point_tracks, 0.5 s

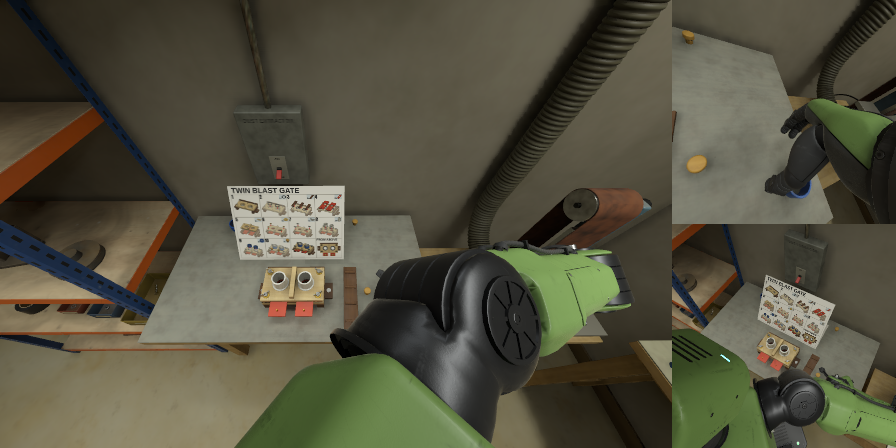R 222 215 757, -8 65 75, 63 -55 55, 73, tips 15 3 124, 23 91 126, 6 91 126, -10 41 66. Base. Head -49 52. Camera 819, 0 -62 -78
0: (414.2, 269.6, 0.667)
1: (394.9, 297.9, 0.731)
2: (408.2, 278.2, 0.782)
3: (0.015, 0.003, 0.124)
4: (0.023, 0.091, 0.126)
5: (0.006, 0.091, 0.126)
6: (-0.010, 0.041, 0.066)
base: (0.000, 0.000, 0.000)
head: (-0.849, 0.900)

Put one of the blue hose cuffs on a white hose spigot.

0: (426.8, 284.5, 0.662)
1: (404.1, 307.2, 0.739)
2: (424.2, 292.6, 0.772)
4: (0.023, 0.090, 0.126)
6: (-0.010, 0.041, 0.065)
